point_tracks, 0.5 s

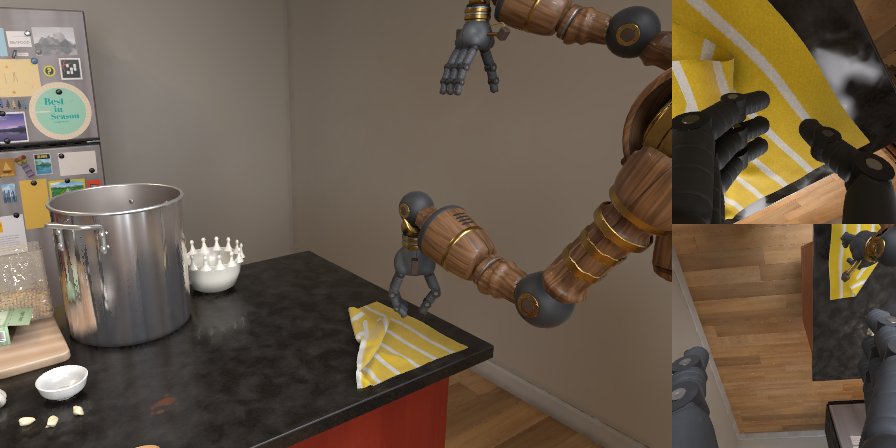R 324 -324 1288, 0 96 28, -83 16 -54, 126, tips 0 -75 145, 23 74 147, 0 74 147, -23 74 147. L 177 189 1248, 1 96 29, 99 3 -15, 25, tips 0 22 145, 23 -21 147, 0 -20 147, -23 -21 147. Camera 1514, 0 -96 -28
0: (475.4, 32.3, 1.255)
1: (492.7, 85.2, 1.328)
2: (450.0, 86.8, 1.249)
3: (0.000, -0.075, 0.145)
4: (0.023, 0.074, 0.147)
5: (0.000, 0.074, 0.147)
6: (-0.023, 0.074, 0.147)
10: (413.9, 256.4, 1.213)
11: (422.2, 306.2, 1.244)
12: (402.5, 305.2, 1.251)
13: (0.000, 0.022, 0.145)
14: (0.023, -0.021, 0.147)
15: (0.000, -0.020, 0.147)
16: (-0.023, -0.021, 0.147)

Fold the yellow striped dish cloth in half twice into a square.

0: (475.1, 32.5, 1.255)
1: (492.4, 85.3, 1.328)
2: (449.7, 87.0, 1.249)
10: (397.8, 258.0, 1.229)
11: (408.3, 308.4, 1.253)
12: (385.2, 305.0, 1.272)
13: (0.000, 0.027, 0.145)
14: (0.023, -0.025, 0.147)
15: (0.000, -0.025, 0.147)
16: (-0.023, -0.025, 0.147)
